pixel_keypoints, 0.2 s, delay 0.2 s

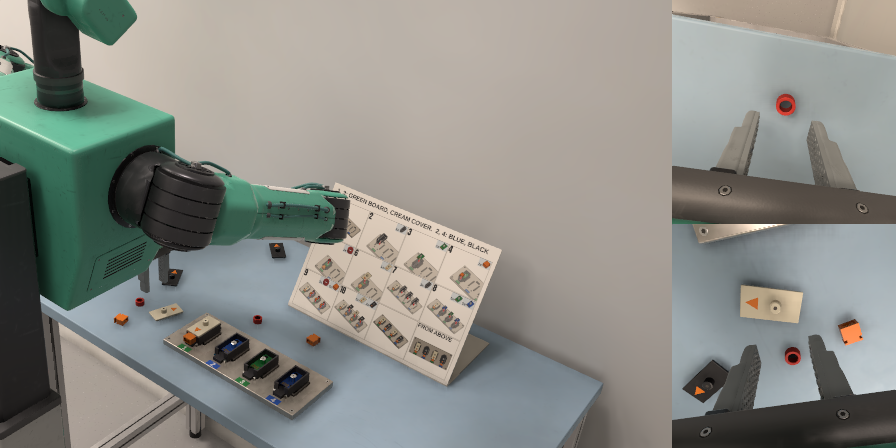R -395 125 1829, -8 87 49, -60 36 -72, 42. L -466 -31 2140, -9 86 50, 60 -36 72, 42. Base. Camera 1126, 8 -87 -49

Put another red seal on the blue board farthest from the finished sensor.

R304514516316575515295593516 L316417500 B500500500
